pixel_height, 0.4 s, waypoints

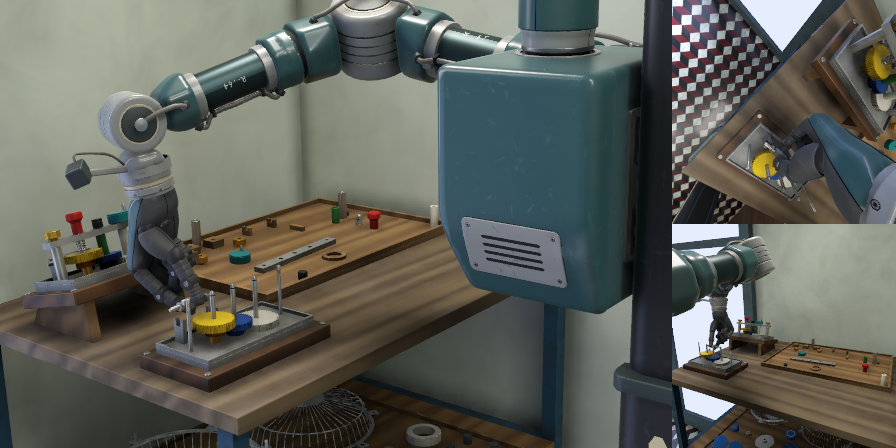R -186 445 1265, 64 69 -34, -54 72 45, 0, tips 16 37 124, 17 58 125, 7 45 63, -10 43 56, -22 42 51. Camera 518, -1 27 96, 100 3 0

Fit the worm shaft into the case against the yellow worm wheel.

R193303065499497501500t501512496i501488496m500500501r500500500l501500500
